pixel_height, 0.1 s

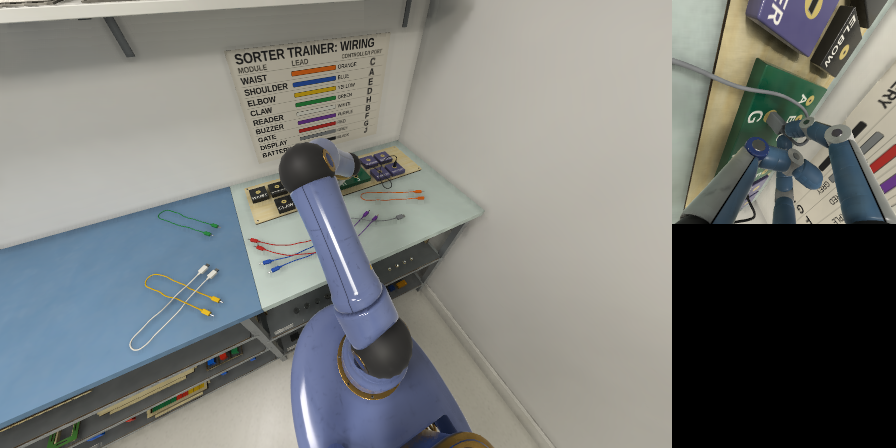R -36 596 736, -30 73 62, -26 -69 68, 16, tips 0 28 99, 10 5 141, -9 6 141. Base. Camera 654, 0 77 64, 100 0 0

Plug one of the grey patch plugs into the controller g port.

R326178060499500499484t500500500i488494493m511493493
